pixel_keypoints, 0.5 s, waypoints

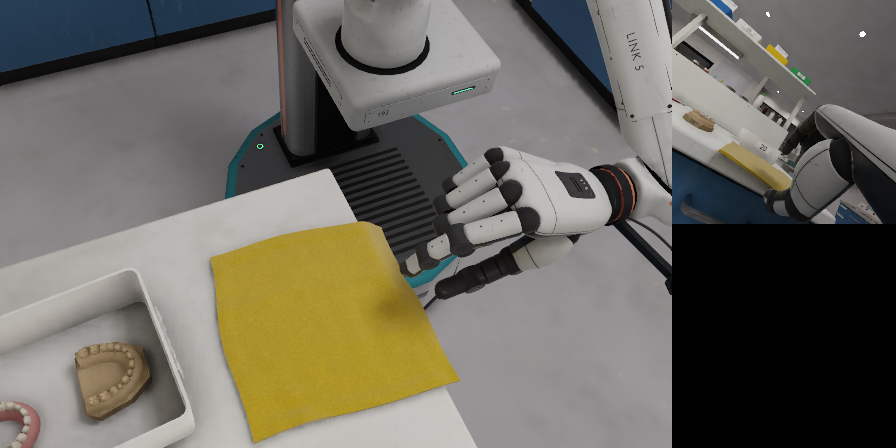R 105 53 652, -81 51 29, -50 -34 -80, 42, tips 21 23 177, 21 110 178, 9 62 106, -14 57 94, -30 55 85. Camera 600, 4 -56 -83

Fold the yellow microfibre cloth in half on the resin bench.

R701513552608602539591579545t500500500i500499500m500500500r500500500l500500499
